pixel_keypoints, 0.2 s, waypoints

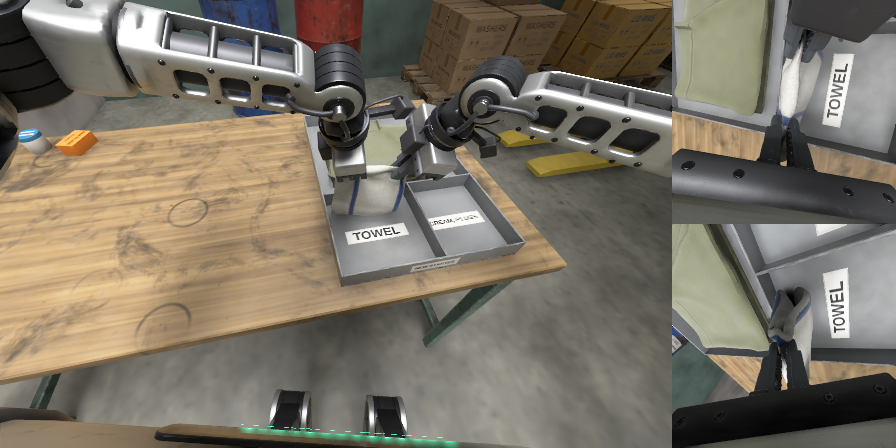R 121 -106 500, -34 28 90, 7 96 -27, 8. L 33 -102 484, 16 26 95, 7 96 -27, 8. Base. Head 3 52. Camera 464, 0 -62 -78

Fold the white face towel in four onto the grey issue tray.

R601362511558408508560422511 L507356515516421513515406509 B500500500 E499500
